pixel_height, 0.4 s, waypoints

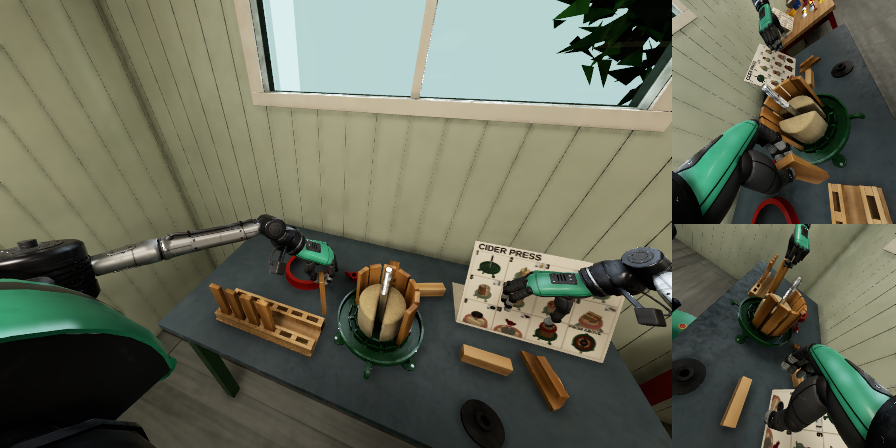R 466 499 324, 0 100 0, -86 0 51, 65, tips 15 6 124, 21 87 126, 4 87 126, -13 87 122, -27 89 109. L -39 497 428, 2 100 8, -99 3 -13, 9, tips 15 -33 124, 24 -57 125, 6 -57 125, -10 -42 56, -22 -42 51. Base. Camera 770, 0 58 81, 100 0 0

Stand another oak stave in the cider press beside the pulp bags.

R527312271500500500499t500500500m500500500r500501500l500500500 L348275273505555501491t502479492i498510496m500510495r500500500l501501501 B500500500
